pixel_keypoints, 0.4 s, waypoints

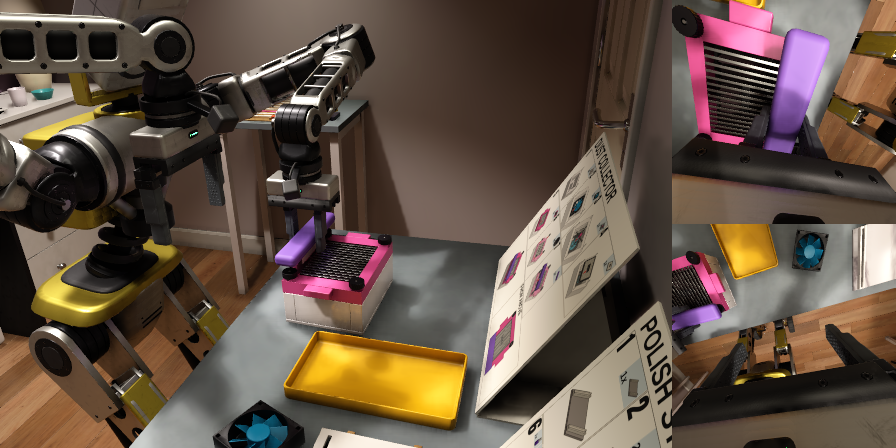R -184 -12 725, 6 90 43, -36 42 -83, 110. L -49 32 980, 5 90 43, -93 -11 34, 37. Base. Camera 1351, -6 -90 -43

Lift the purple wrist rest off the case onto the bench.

L465395482458493482485498484 B500500500
